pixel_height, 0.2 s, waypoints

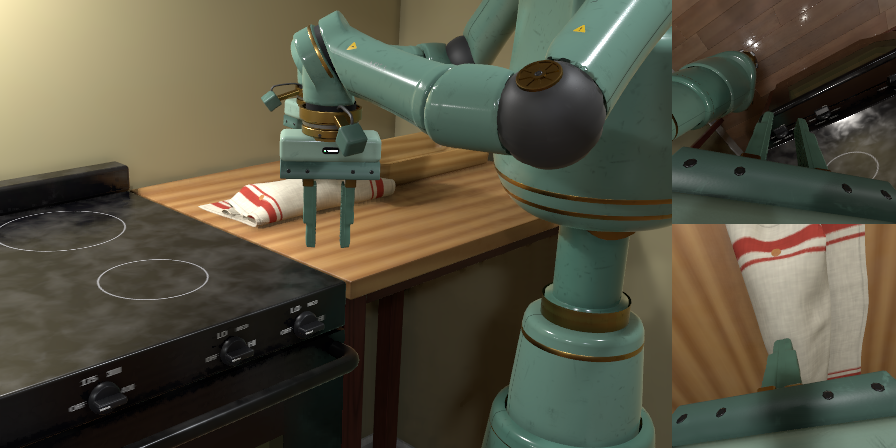R -33 402 1512, -3 100 5, -67 -5 74, 0. L -2 335 972, 0 100 0, -100 0 -4, 28. Base. Camera 472, 1 31 95, 100 -2 0

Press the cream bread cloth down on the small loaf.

R313171068501500501501 L327235136 B500500500
